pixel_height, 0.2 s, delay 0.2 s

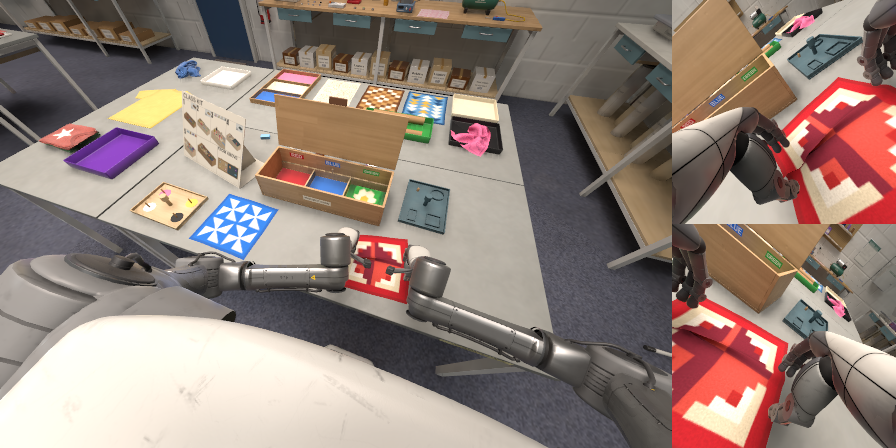R 236 697 313, 1 100 0, 30 0 95, 51, tips 13 17 134, 25 84 136, 7 84 136, -12 85 131. L 47 697 374, 1 100 1, -30 1 -95, 51, tips 13 -17 134, 25 -84 135, 7 -85 135, -11 -85 131. Base. Head 20 54. Camera 742, 0 82 58, 100 0 0

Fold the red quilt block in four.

R406267048500500500499t500500500i500500500m500500500r500500500 L349251048500500500501t500500500i500500500m500500500r500499500 B500500500
